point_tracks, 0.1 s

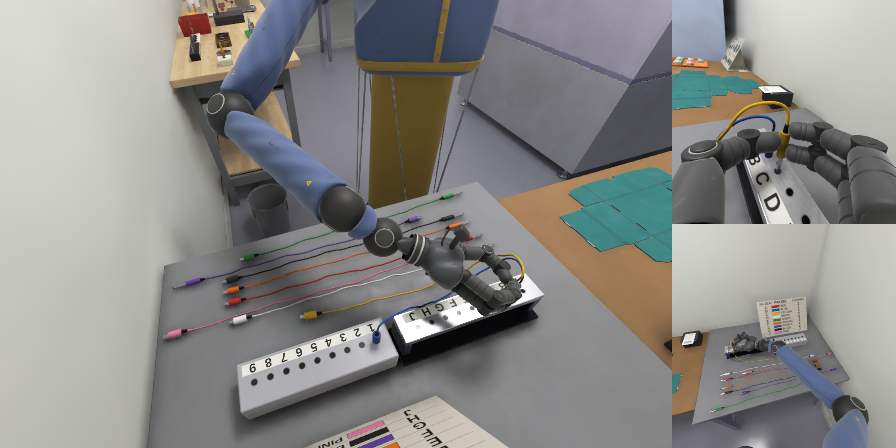R 336 119 575, 93 35 -4, -27 63 -72, 5, tips 0 -15 159, 15 14 160, -15 13 161. Base. Camera 652, -5 -68 -73
0: (451.4, 262.6, 0.580)
1: (510.1, 280.0, 0.584)
2: (512.1, 290.5, 0.566)
3: (0.000, -0.015, 0.159)
4: (0.015, 0.014, 0.160)
5: (-0.015, 0.013, 0.161)
base: (0.000, 0.000, 0.000)

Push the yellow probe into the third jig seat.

0: (449.1, 262.9, 0.582)
1: (507.9, 281.4, 0.584)
2: (509.4, 289.6, 0.570)
3: (0.000, -0.009, 0.155)
4: (0.015, 0.010, 0.158)
5: (-0.015, 0.007, 0.157)
